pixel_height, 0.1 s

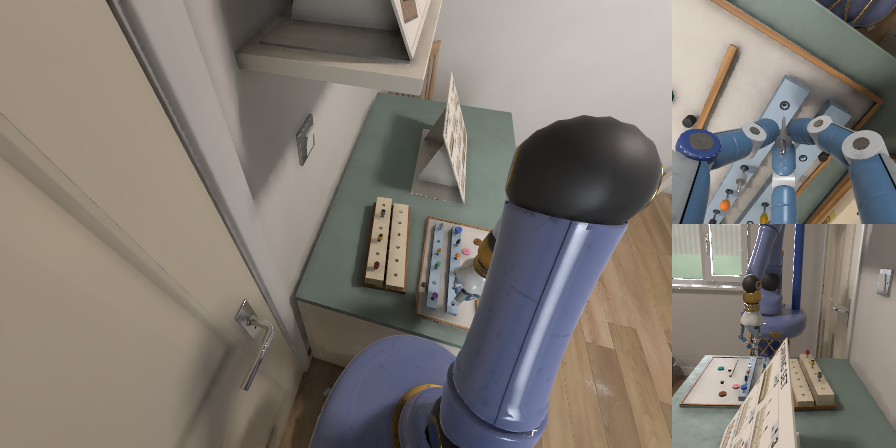R 323 693 288, 0 100 0, -96 0 28, 8, tips 0 -13 146, 11 6 146, -9 5 146. Base. Camera 781, 0 80 60, 100 0 0

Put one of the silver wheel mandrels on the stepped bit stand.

R459292094500500500492t500505498i494497496m506497496 B500500500
